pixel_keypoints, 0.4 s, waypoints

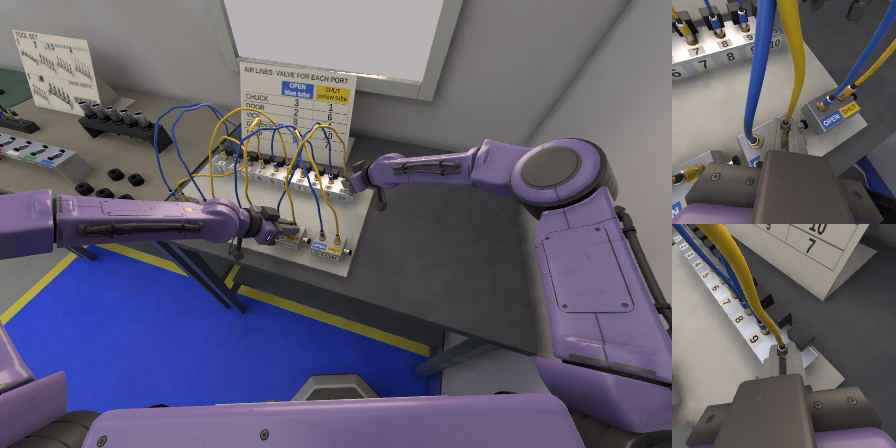R 38 -132 794, -46 -1 89, 76 -52 39, 11. L -122 12 686, 58 9 81, 57 66 -49, 11. Base. Camera 1486, 0 -60 -80

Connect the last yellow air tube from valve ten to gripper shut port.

R532432515508443516513438510 L419499501457508505453501497 B500500500
